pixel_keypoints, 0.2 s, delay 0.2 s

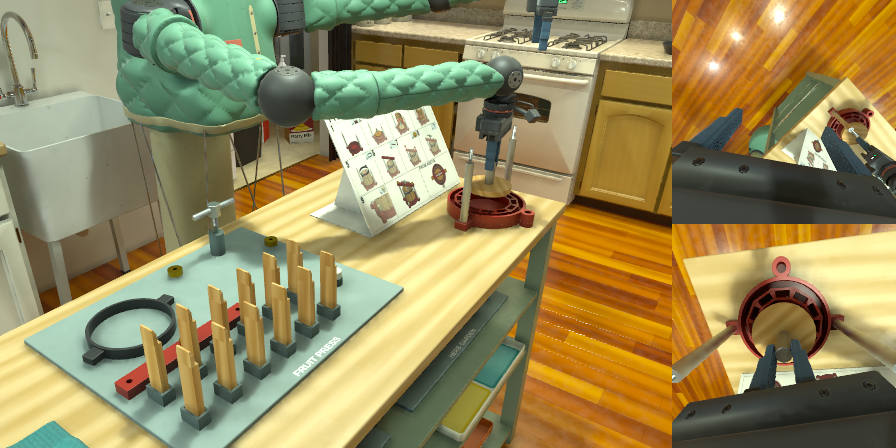R 374 -146 1365, 0 89 45, -50 39 -78, 21. L 554 -495 1544, 0 89 45, -16 45 -88, 110. Base. Camera 615, 0 -89 -45

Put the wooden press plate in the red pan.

R659349507654419500651423512 L708158500705234500697222500 B500500500
